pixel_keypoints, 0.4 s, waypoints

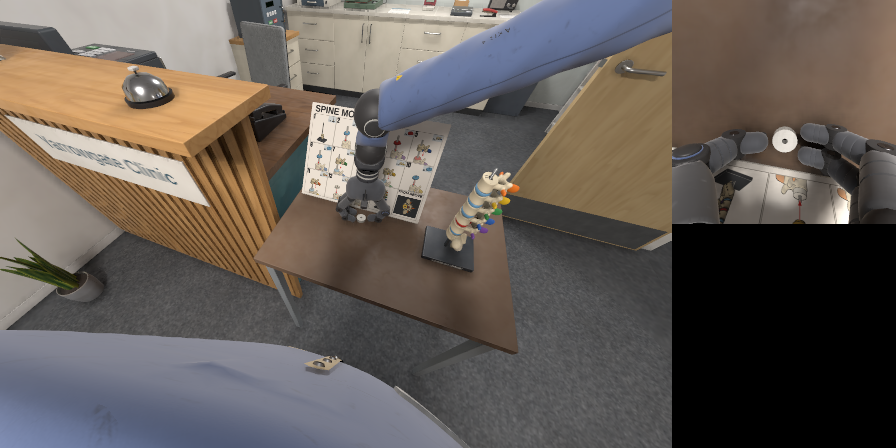R 85 -19 747, 0 63 78, -98 -15 13, 36, tips 0 -30 158, 15 28 160, -15 28 160. Base. Camera 575, 0 -63 -78

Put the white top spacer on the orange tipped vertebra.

R528452503531493503517489501t500500500i500500500m500500500 B500500500
